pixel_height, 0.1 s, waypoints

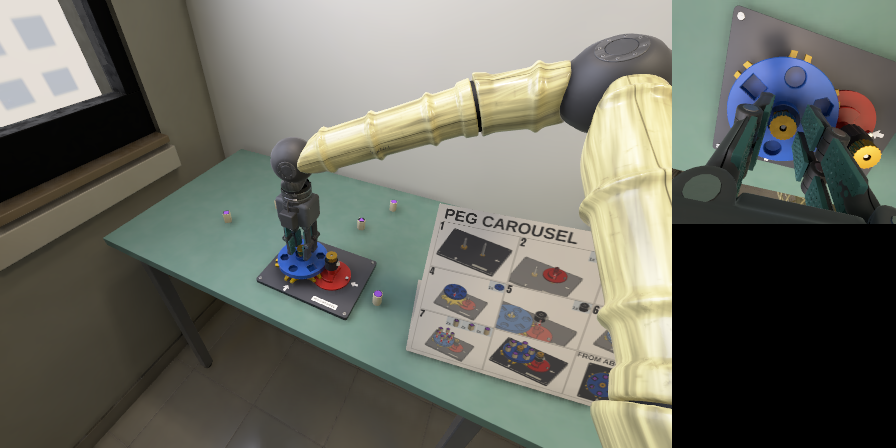R -81 534 544, 0 100 0, 90 0 -44, 31. Base. Head -3 41. Camera 610, 0 65 76, 100 0 0

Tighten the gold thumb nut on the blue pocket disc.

R301245076500473500488 B501500500 E501500
